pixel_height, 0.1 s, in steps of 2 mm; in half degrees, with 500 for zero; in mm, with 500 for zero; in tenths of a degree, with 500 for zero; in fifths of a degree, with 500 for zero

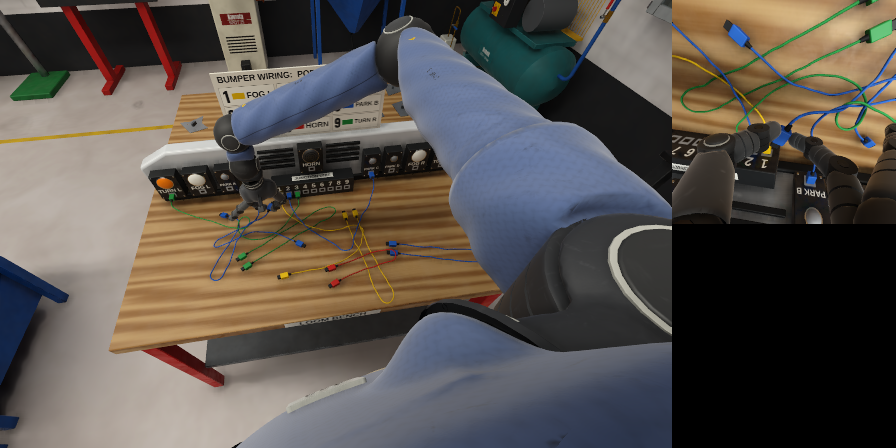R -233 792 665, 4 97 24, -98 9 -19, 64, tips 0 -15 174, 15 126 155, -15 17 178. Base. Head -30 53. Camera 1752, 0 80 60, 100 0 0

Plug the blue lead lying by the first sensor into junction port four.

R281210477499496499485t500505498m500489496
